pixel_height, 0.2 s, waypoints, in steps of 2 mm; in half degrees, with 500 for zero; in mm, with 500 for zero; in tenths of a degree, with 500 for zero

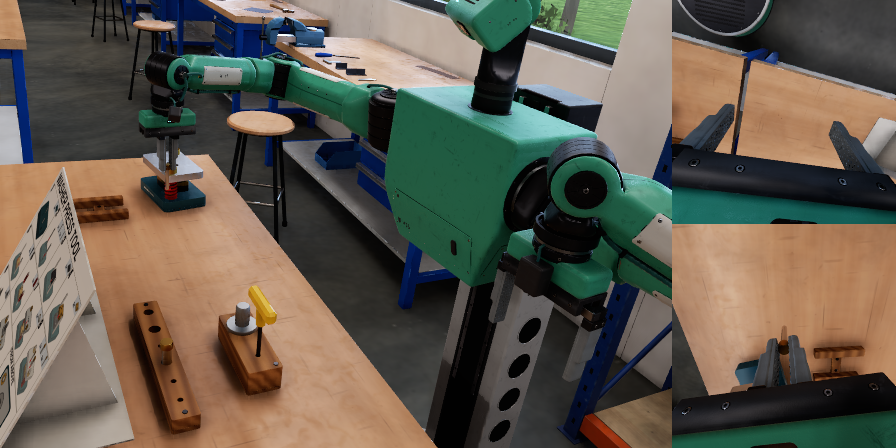R -316 531 1322, 0 100 0, -84 0 -54, 12. L 285 420 617, 0 100 0, 51 0 -86, 110. Base. Camera 1592, 5 43 90, 99 -11 0

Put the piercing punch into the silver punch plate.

R167151535501500500488 L533338586 B500500500
